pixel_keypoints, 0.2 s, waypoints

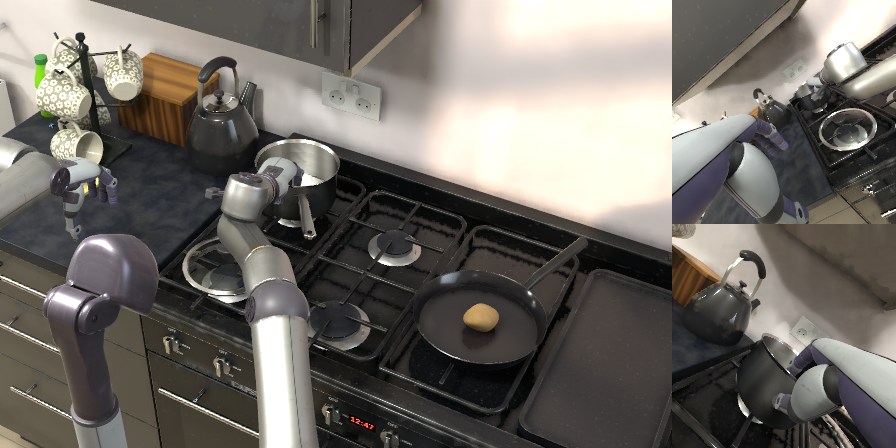R -115 -56 1923, 13 46 88, 30 -86 40, 0, tips 17 46 136, 23 62 137, 5 59 137, -13 68 133. L -427 -16 1648, 4 69 72, -40 67 -62, 79, tips 16 -3 137, 27 -99 138, 6 -99 138, -16 -100 134. Camera 1272, 2 -78 -63

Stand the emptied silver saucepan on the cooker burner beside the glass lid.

R431419502441468503444456503t503530485i499484493m500491495r500496499 L242410500241515499274456501t500500500i500500500m500500500r500500500
